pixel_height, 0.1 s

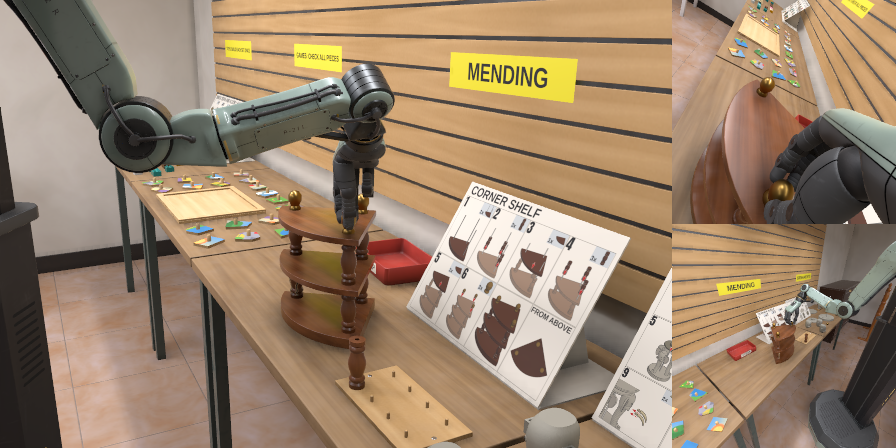R 21 326 1133, 0 100 0, -5 0 100, 19, tips 20 36 148, 31 74 150, 8 75 149, -13 51 68. Base. Camera 576, 0 29 96, 100 0 0

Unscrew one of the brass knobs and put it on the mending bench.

R348215250500482500485t499510497i499496498m500497499r500500500 B500500500
